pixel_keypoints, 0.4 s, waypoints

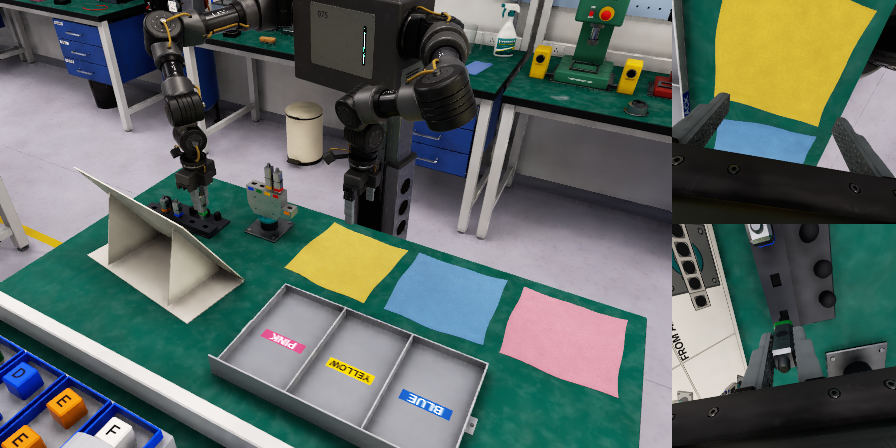R -384 -59 1458, -1 81 59, 47 -52 72, 21. L 62 -43 1316, -2 81 59, 47 -52 72, 110. Base. Camera 924, 1 -81 -59

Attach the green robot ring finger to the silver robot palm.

R357361457361423464366419454 L525413500
